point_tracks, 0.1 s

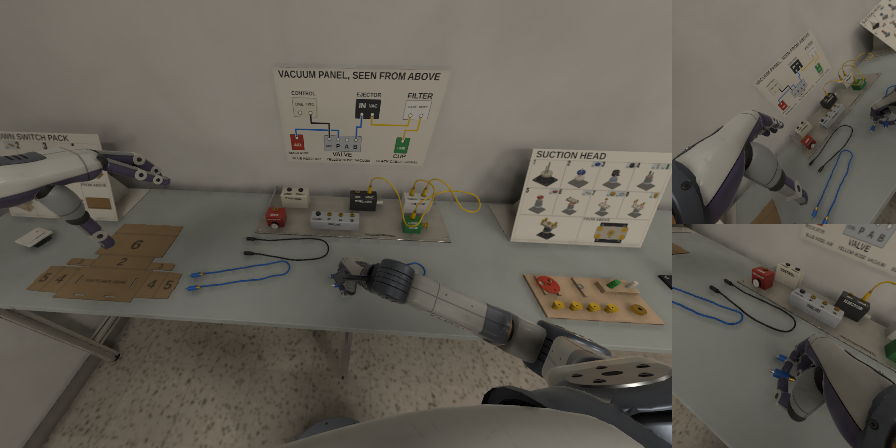R 11 171 648, -36 69 62, -17 -71 69, 1, tips 18 35 106, 19 56 108, 7 45 62, -10 43 56, -22 42 51. L -309 -24 357, 16 43 89, -42 84 -34, 96, tips 15 12 123, 21 -106 124, 4 -106 125, -13 -107 122, -28 -104 102. Base. Head -13 46. Camera 617, 0 -70 -72
0: (357.1, 259.0, 0.574)
1: (339.6, 288.2, 0.641)
2: (338.2, 281.4, 0.656)
3: (0.018, 0.035, 0.106)
4: (0.019, 0.056, 0.108)
5: (0.007, 0.045, 0.062)
6: (-0.010, 0.043, 0.056)
7: (-0.022, 0.042, 0.051)
10: (29.9, 152.1, 0.251)
11: (104.6, 240.0, 0.338)
12: (158.6, 177.7, 0.377)
13: (0.015, 0.012, 0.123)
14: (0.021, -0.106, 0.124)
15: (0.004, -0.106, 0.125)
16: (-0.013, -0.107, 0.122)
17: (-0.028, -0.104, 0.102)
base: (0.000, 0.000, 0.000)
head: (-0.234, 0.801)

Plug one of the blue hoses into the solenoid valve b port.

0: (356.2, 257.1, 0.571)
1: (339.7, 286.4, 0.640)
2: (338.4, 280.0, 0.654)
3: (0.019, 0.043, 0.101)
4: (0.020, 0.048, 0.102)
5: (0.007, 0.044, 0.063)
7: (-0.021, 0.041, 0.051)
10: (29.9, 152.2, 0.251)
11: (104.6, 240.1, 0.338)
12: (158.6, 177.7, 0.377)
head: (-0.232, 0.801)
